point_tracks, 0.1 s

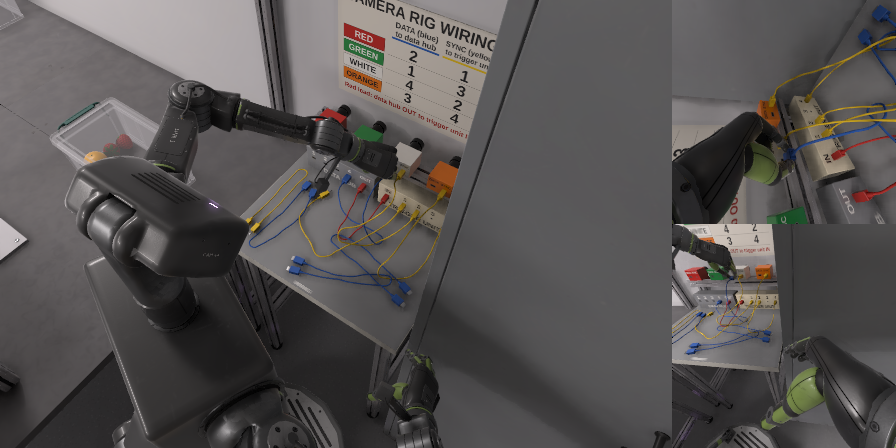R 111 300 953, -43 10 90, 71 -57 41, 96, tips 15 -12 123, 21 106 124, 4 106 125, -13 107 122, -28 104 102. L 126 -129 1208, 30 5 95, -89 -36 30, 3, tips 13 -33 124, 17 -59 125, 7 -45 63, -10 -43 56, -22 -41 51. Base. Camera 1085, -1 -58 -81
0: (428.0, 386.9, 0.845)
1: (371.2, 395.3, 0.929)
2: (410.2, 354.3, 0.976)
3: (0.015, -0.012, 0.123)
4: (0.021, 0.106, 0.124)
5: (0.004, 0.106, 0.125)
6: (-0.013, 0.107, 0.122)
7: (-0.028, 0.104, 0.102)
10: (374.3, 163.9, 1.094)
11: (380.9, 170.3, 1.212)
12: (389.3, 173.2, 1.205)
13: (0.013, -0.033, 0.124)
14: (0.017, -0.059, 0.125)
15: (0.007, -0.045, 0.063)
16: (-0.010, -0.043, 0.056)
17: (-0.022, -0.041, 0.051)
base: (0.000, 0.000, 0.000)

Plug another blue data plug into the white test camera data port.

0: (428.1, 386.9, 0.845)
1: (371.3, 395.3, 0.929)
2: (410.3, 354.3, 0.976)
10: (374.6, 163.2, 1.095)
11: (381.9, 170.2, 1.212)
12: (389.2, 172.7, 1.206)
13: (0.019, -0.064, 0.110)
14: (0.021, -0.029, 0.110)
16: (-0.010, -0.042, 0.056)
17: (-0.021, -0.041, 0.051)
